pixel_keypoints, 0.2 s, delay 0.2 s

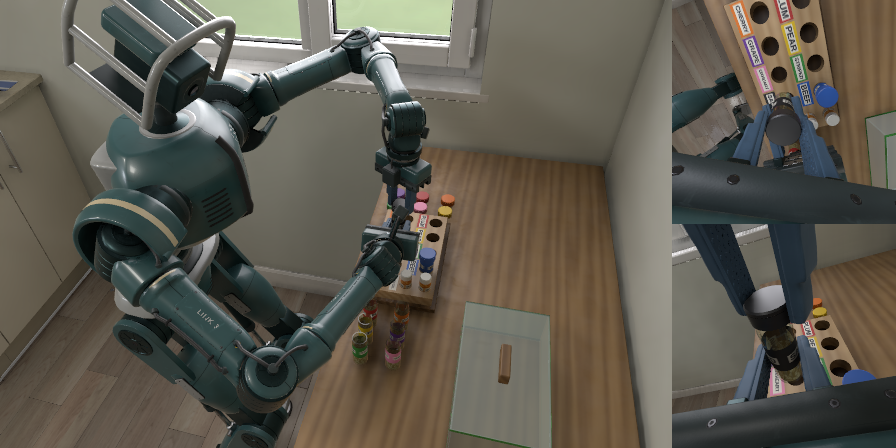R 136 3 1199, 27 -37 89, 96 15 -23, 29. L 137 -43 1160, 4 73 69, 70 47 -54, 36. Base. Camera 1752, -5 -74 -67

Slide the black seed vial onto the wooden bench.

R550551477556515477565517482 L591404529590473535582467519 B500500500
